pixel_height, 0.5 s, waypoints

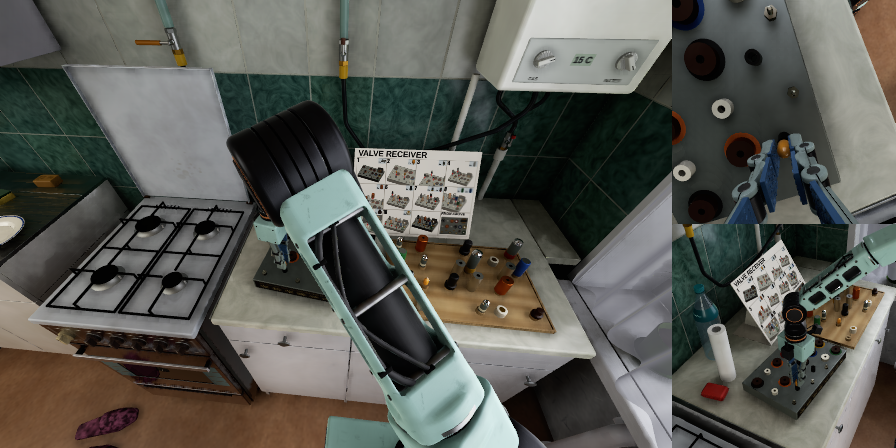R -153 614 491, -1 100 0, -29 0 -96, 14. Base. Camera 712, 0 69 72, 100 0 0

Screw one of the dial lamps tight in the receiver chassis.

R282259096500566499510 B499500500
